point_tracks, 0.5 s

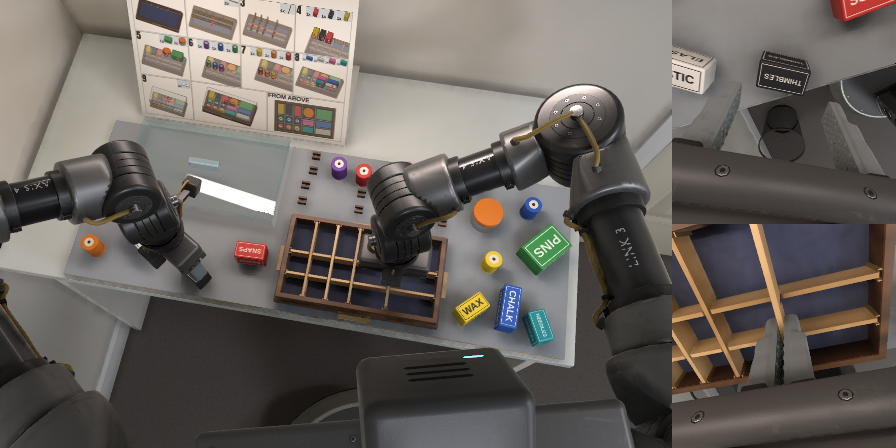R 95 86 1083, 1 35 94, 99 15 -7, 3. L -259 58 1051, 1 35 93, 75 61 -24, 70. Base. Camera 1113, -1 -35 -93
0: (394.9, 251.0, 0.971)
1: (383.0, 271.2, 1.084)
2: (396.2, 273.4, 1.082)
10: (162.7, 233.0, 0.939)
11: (200.8, 273.9, 1.040)
12: (163.8, 240.7, 1.062)
base: (0.000, 0.000, 0.000)

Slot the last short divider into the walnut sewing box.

0: (394.2, 253.1, 0.981)
1: (383.3, 273.0, 1.094)
2: (394.8, 274.9, 1.092)
10: (162.8, 233.1, 0.939)
11: (200.9, 273.9, 1.040)
12: (163.9, 240.7, 1.062)
